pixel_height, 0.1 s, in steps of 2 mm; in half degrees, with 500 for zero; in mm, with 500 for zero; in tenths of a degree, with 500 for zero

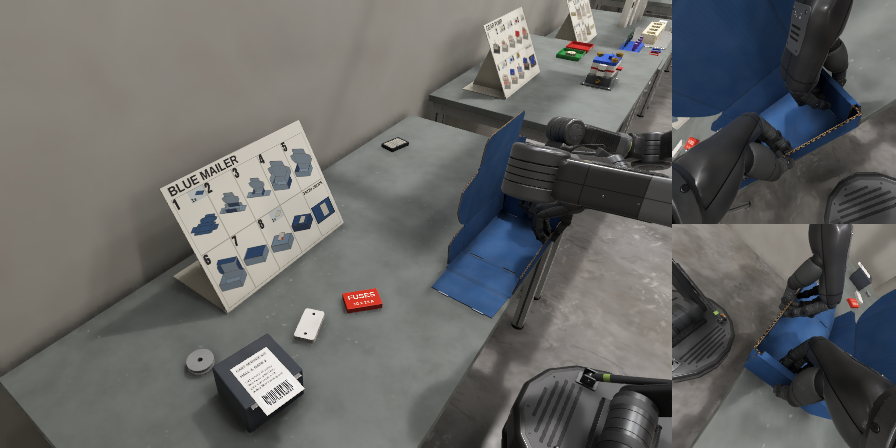R 559 731 1040, 7 99 12, -58 14 -81, 14, tips 13 33 125, 23 63 128, 3 61 123, -13 59 121, -27 63 110. L 535 713 913, 10 99 -7, 80 -12 -58, 0, tips 15 -37 125, 22 -49 125, 5 -51 125, -12 -51 121, -28 -49 109. Base. Camera 1550, 0 60 80, 100 -1 0

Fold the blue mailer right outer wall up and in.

R539214406500500498486t506534485i499492498m501492497r500498500l500500500 L548233419500499500500t503487497i500487503m499495501r499499500l500501500 B500500500
